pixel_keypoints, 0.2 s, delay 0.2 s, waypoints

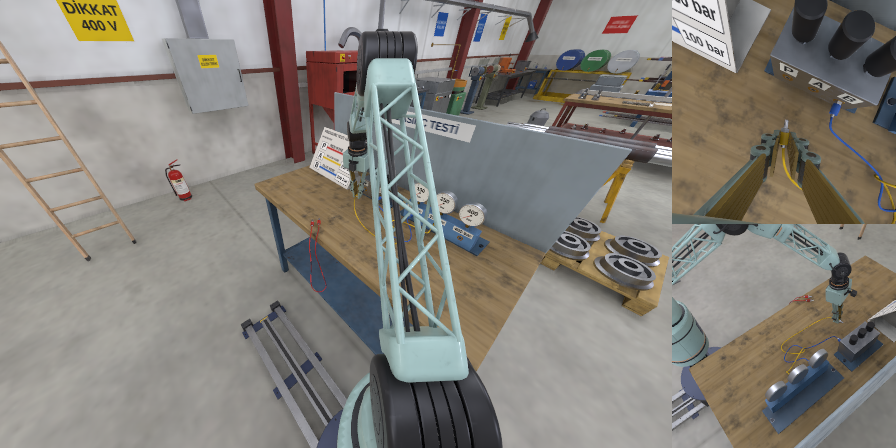R 116 -166 1213, 6 71 70, 85 33 -41, 15. Base. Camera 716, 0 -78 -62

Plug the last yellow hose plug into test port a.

R527424520526451516529454519 B500500500
